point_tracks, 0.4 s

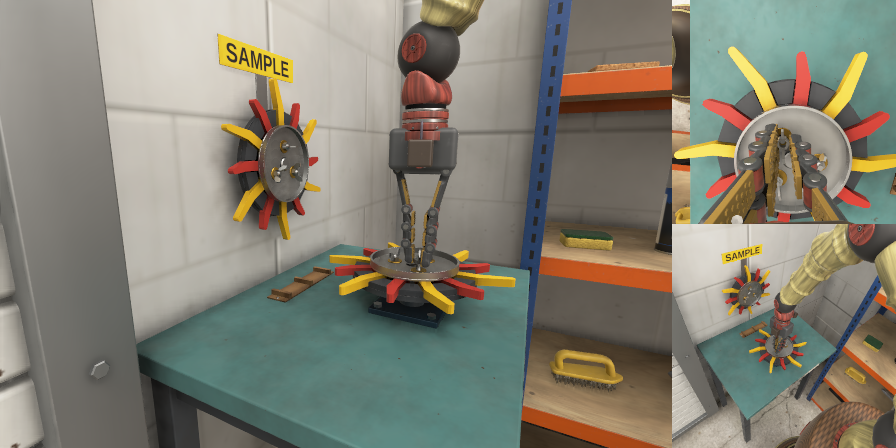R 125 40 547, 0 98 21, -94 -7 32, 11. Base. Camera 260, 0 -98 -21
0: (421.4, 169.6, 0.523)
1: (428.0, 250.2, 0.542)
2: (407.0, 248.3, 0.552)
base: (0.000, 0.000, 0.000)

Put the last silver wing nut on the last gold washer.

0: (421.1, 173.6, 0.524)
1: (423.7, 253.9, 0.544)
2: (410.6, 251.9, 0.554)
